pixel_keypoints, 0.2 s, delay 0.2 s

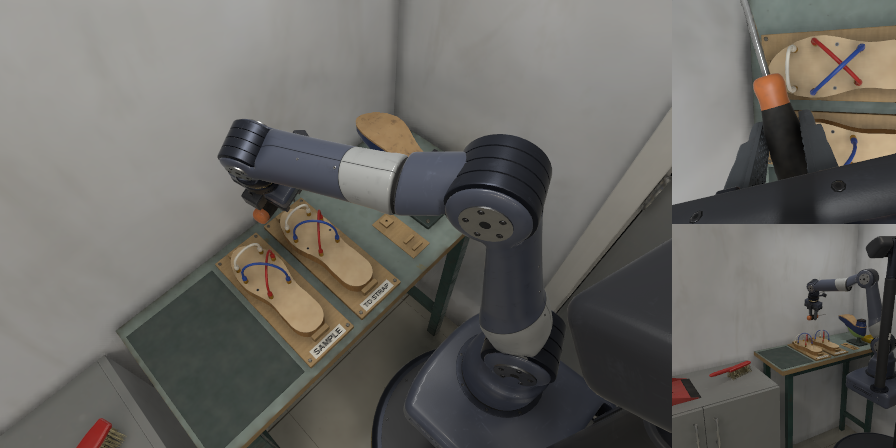R -114 -46 864, 3 26 97, 86 49 -16, 29. Base. Camera 884, -7 -55 -83

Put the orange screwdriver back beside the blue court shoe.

R439394545441424537449434543
